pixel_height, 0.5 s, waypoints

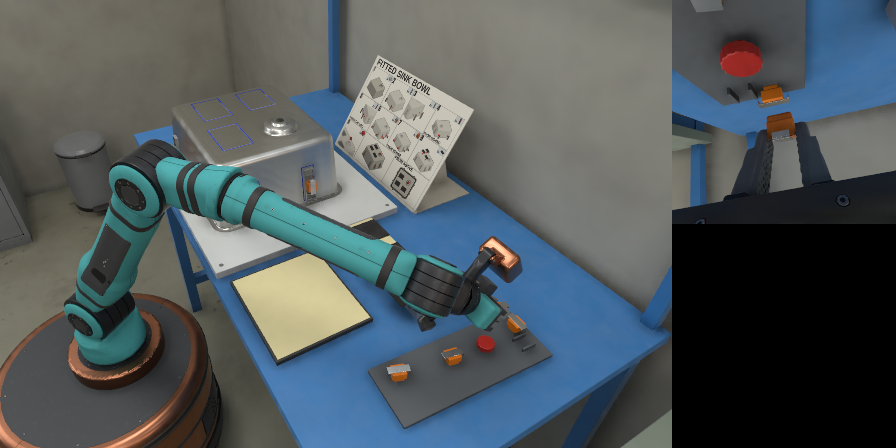R 305 721 644, 68 63 37, -47 0 88, 23. Base. Camera 794, 0 63 78, 100 0 0

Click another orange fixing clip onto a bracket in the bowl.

R436236083482499532477 B500500500
